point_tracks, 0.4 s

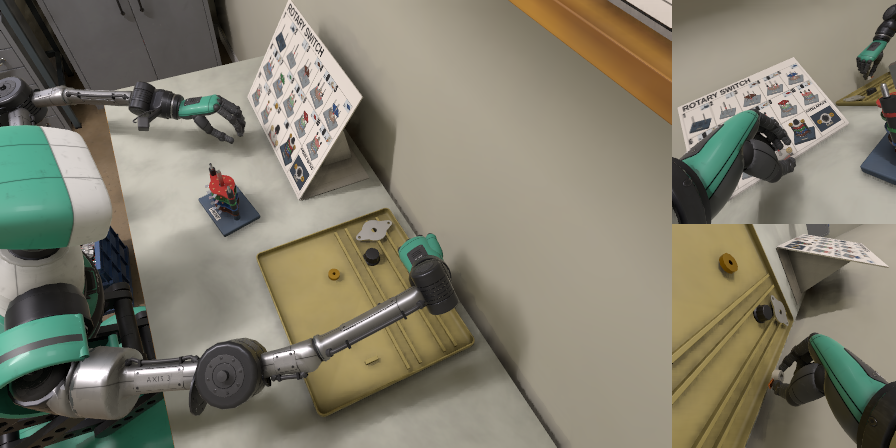R 181 93 854, 44 34 83, -40 -75 52, 6, tips 15 31 124, 16 61 125, 6 44 67, -10 41 59, -21 40 53. L -252 -221 1039, 63 57 53, -78 47 42, 20, tips 15 -30 124, 21 -64 125, 4 -65 125, -12 -65 122, -27 -67 109. Base. Camera 806, 2 -58 -82
0: (406.3, 251.8, 0.754)
1: (427.2, 273.9, 0.847)
2: (420.6, 263.4, 0.860)
3: (0.015, 0.031, 0.124)
4: (0.016, 0.061, 0.125)
5: (0.006, 0.044, 0.067)
6: (-0.010, 0.041, 0.059)
7: (-0.021, 0.040, 0.053)
10: (194.1, 98.5, 0.975)
11: (227.7, 138.2, 1.047)
12: (238.6, 129.3, 1.030)
13: (0.015, -0.030, 0.124)
14: (0.021, -0.064, 0.125)
15: (0.004, -0.065, 0.125)
16: (-0.012, -0.065, 0.122)
17: (-0.027, -0.067, 0.109)
base: (0.000, 0.000, 0.000)

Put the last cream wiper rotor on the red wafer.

0: (372.6, 223.1, 0.739)
1: (398.0, 251.2, 0.829)
2: (394.5, 242.9, 0.840)
3: (0.017, 0.041, 0.122)
4: (0.017, 0.051, 0.122)
5: (0.006, 0.044, 0.063)
6: (-0.010, 0.042, 0.056)
7: (-0.021, 0.041, 0.052)
10: (194.1, 98.6, 0.975)
11: (227.6, 138.3, 1.047)
12: (238.6, 129.4, 1.030)
13: (0.015, -0.029, 0.124)
15: (0.004, -0.064, 0.125)
